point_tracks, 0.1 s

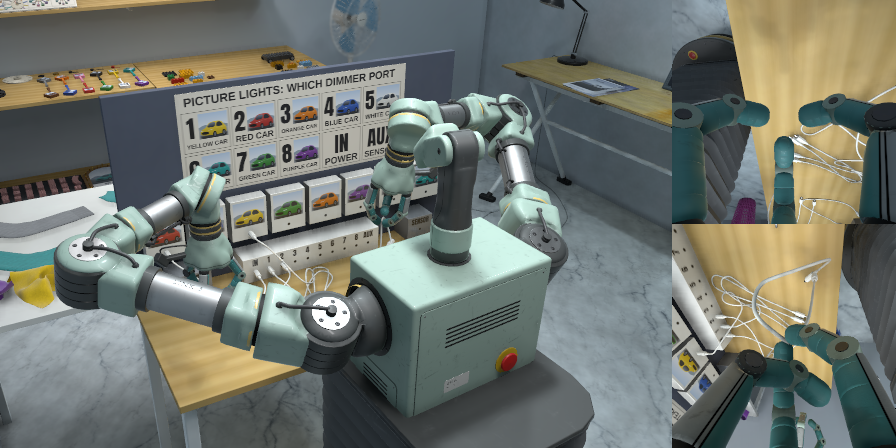R 98 -12 1422, -18 77 61, -19 58 -79, 16, tips 0 28 102, 9 4 147, -9 5 147. L -244 150 1331, 0 88 47, -83 -27 50, 28, tips 0 22 132, 19 -11 133, -19 -11 132. Base. Camera 924, 0 -88 -47
0: (394.5, 170.8, 1.349)
1: (382.6, 212.3, 1.436)
2: (380.3, 222.0, 1.408)
3: (0.000, 0.028, 0.102)
4: (0.009, 0.004, 0.147)
5: (-0.009, 0.005, 0.147)
10: (206.6, 246.2, 1.274)
11: (203.0, 294.9, 1.342)
12: (220.8, 302.6, 1.319)
13: (0.000, 0.022, 0.132)
14: (0.019, -0.011, 0.133)
15: (-0.019, -0.011, 0.132)
base: (0.000, 0.000, 0.000)

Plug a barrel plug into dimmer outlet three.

0: (397.5, 177.6, 1.371)
1: (385.3, 218.2, 1.458)
2: (383.8, 227.5, 1.431)
3: (0.000, 0.028, 0.100)
4: (0.007, 0.004, 0.146)
5: (-0.007, 0.004, 0.146)
10: (206.6, 246.3, 1.274)
11: (203.0, 294.9, 1.342)
12: (220.8, 302.7, 1.319)
